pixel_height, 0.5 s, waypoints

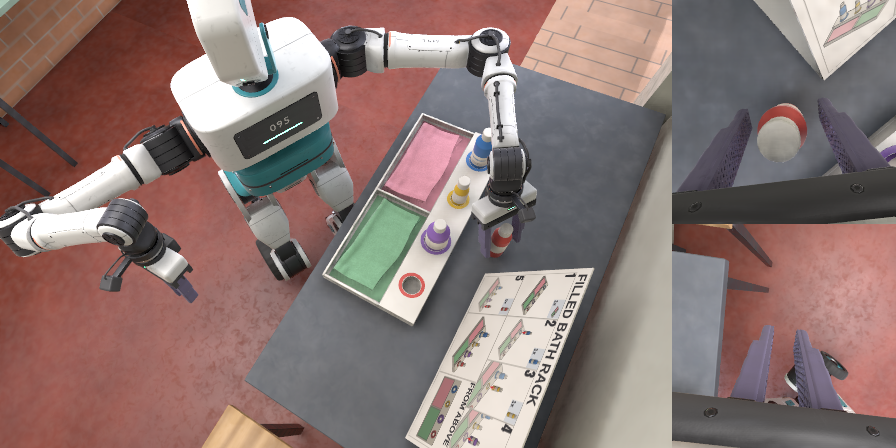R -410 859 250, 1 98 -18, -86 10 51, 22. L 282 1003 386, 13 96 -27, -90 0 -44, 72. Base. Camera 1063, -10 91 41, 99 11 0

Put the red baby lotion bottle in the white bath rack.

R184291205500500500500 L499243060500500500460 B500500500
